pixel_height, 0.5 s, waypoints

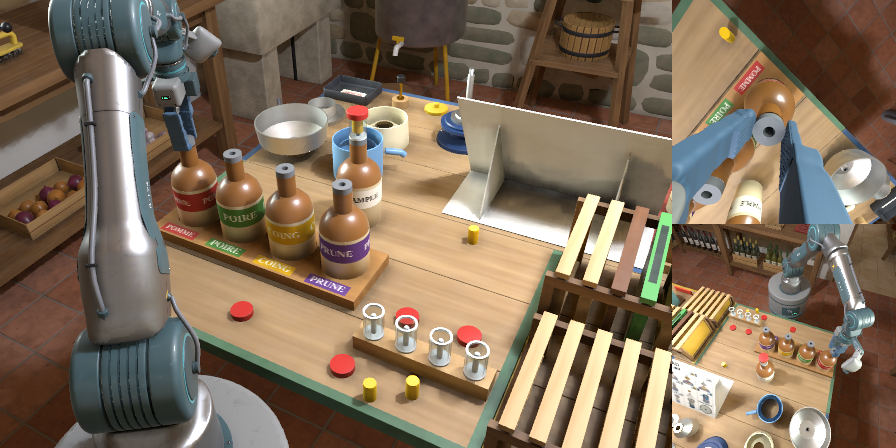R -332 614 1111, 1 99 11, 5 -11 99, 35. Base. Camera 829, -3 61 79, 100 4 0

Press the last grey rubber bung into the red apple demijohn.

R186134213500500500490 B500500500
